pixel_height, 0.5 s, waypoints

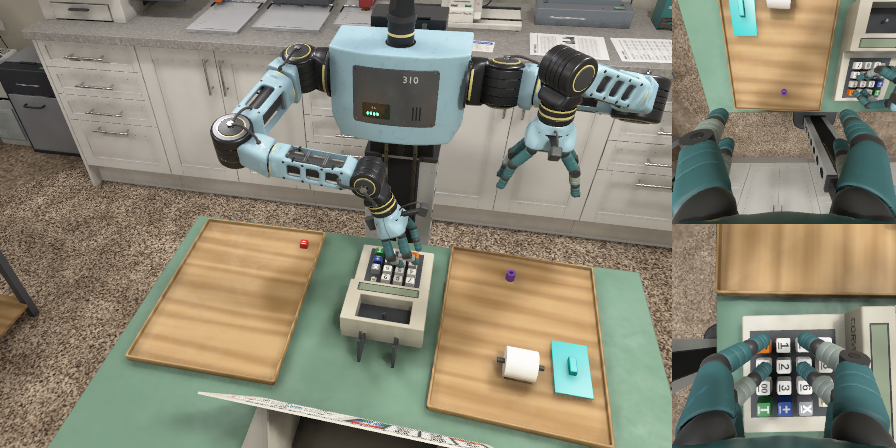R 131 838 850, 41 91 -10, -24 0 -97, 28, tips 19 -22 131, 19 22 131, -19 22 131, -19 -22 131. L 359 609 806, 0 100 0, -97 0 24, 112, tips 19 66 131, 19 -66 131, -19 -66 131, -19 66 131. Base. Camera 909, -2 66 75, 100 4 0

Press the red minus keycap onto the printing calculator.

R409230141500500500501t500500500i500500500m500500500r500500500 L545148370 B500500500
